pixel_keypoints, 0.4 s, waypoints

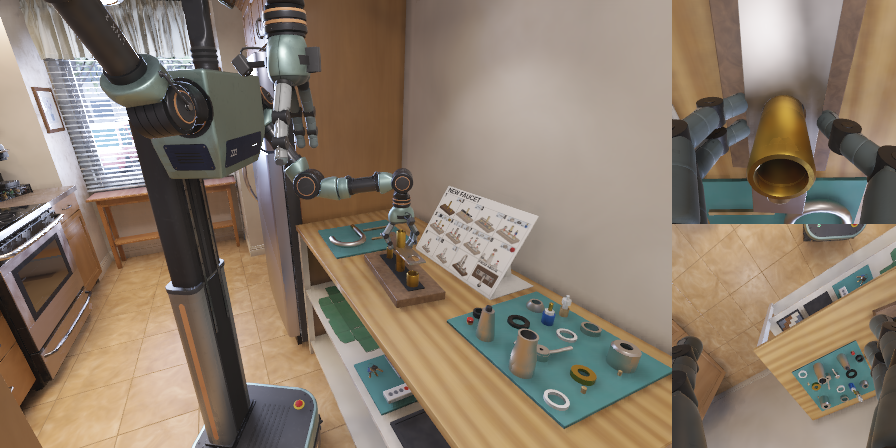R -62 -121 500, 4 93 37, 16 -37 92, 126, tips 0 -75 146, 12 74 147, -12 74 147. L 229 73 1151, 5 92 39, -97 13 -19, 52, tips 0 34 145, 12 -35 147, -12 -34 146. Base. Camera 1498, -5 -93 -37

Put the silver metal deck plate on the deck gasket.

R451253501445394501470373501 L564486503555534504570531502t500472492i500523494m500523495 B500500500
